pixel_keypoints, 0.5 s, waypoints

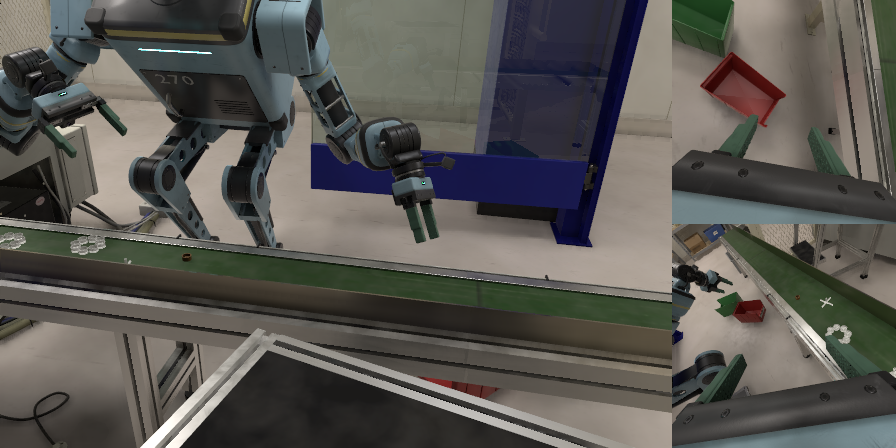R -481 -170 1101, 70 71 -6, -54 47 -70, 110. L 192 23 1153, 26 96 -6, -50 8 -86, 70. Camera 912, 2 -90 -44

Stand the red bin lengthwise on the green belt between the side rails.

L576476500595561521595542526
